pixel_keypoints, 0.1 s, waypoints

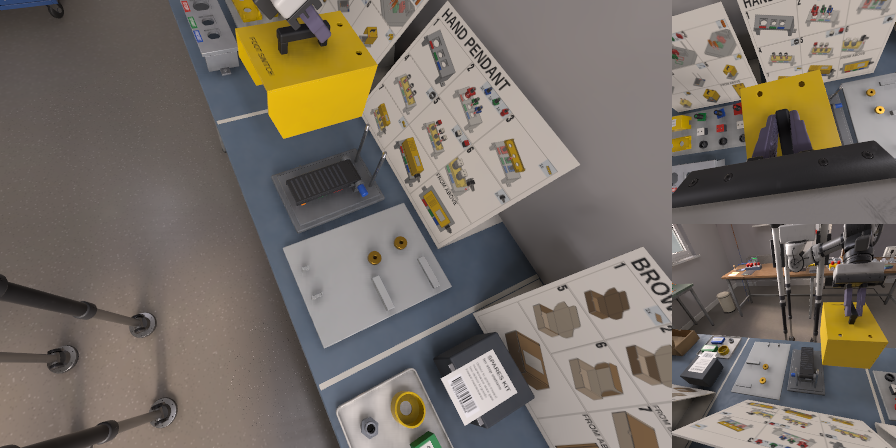R -27 -306 502, 43 10 90, 44 85 -30, 18. Base. Camera 652, 14 -40 -91

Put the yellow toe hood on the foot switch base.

R447128456491206459498219469 B500500500
